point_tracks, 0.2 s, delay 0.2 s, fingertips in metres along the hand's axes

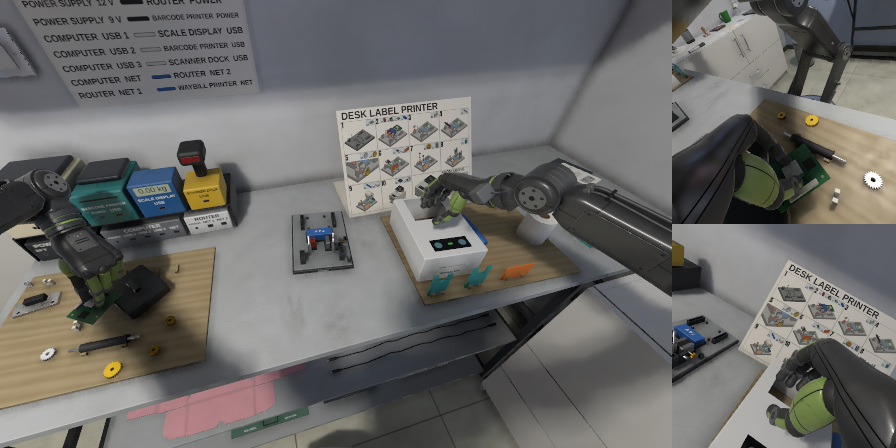R 216 -29 621, -31 57 76, -32 -82 48, 30, tips 15 24 124, 21 69 126, 4 69 125, -12 70 122, -28 72 109. L -477 148 545, -13 90 42, -92 -26 28, 8, tips 19 -29 125, 16 -58 126, 7 -45 63, -10 -43 55, -22 -42 51. Base. Head 0 44. Camera 1379, 0 -72 -69
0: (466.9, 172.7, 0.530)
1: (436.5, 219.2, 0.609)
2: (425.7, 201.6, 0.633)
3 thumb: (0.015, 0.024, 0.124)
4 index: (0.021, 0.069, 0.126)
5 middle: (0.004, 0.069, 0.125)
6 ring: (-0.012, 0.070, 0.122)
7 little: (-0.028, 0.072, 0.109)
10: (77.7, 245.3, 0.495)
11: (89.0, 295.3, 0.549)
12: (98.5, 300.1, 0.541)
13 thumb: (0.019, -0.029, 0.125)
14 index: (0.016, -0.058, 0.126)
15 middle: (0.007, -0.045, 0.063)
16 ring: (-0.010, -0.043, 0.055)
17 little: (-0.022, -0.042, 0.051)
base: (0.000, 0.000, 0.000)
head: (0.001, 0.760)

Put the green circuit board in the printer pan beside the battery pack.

0: (467.0, 172.7, 0.529)
1: (436.5, 219.2, 0.609)
2: (425.7, 201.6, 0.633)
3 thumb: (0.015, 0.024, 0.125)
10: (120.3, 225.5, 0.527)
11: (132.6, 277.4, 0.576)
12: (141.6, 278.2, 0.575)
13 thumb: (0.019, -0.048, 0.119)
14 index: (0.020, -0.039, 0.118)
15 middle: (0.007, -0.044, 0.064)
16 ring: (-0.010, -0.044, 0.055)
17 little: (-0.021, -0.041, 0.051)
head: (0.003, 0.759)
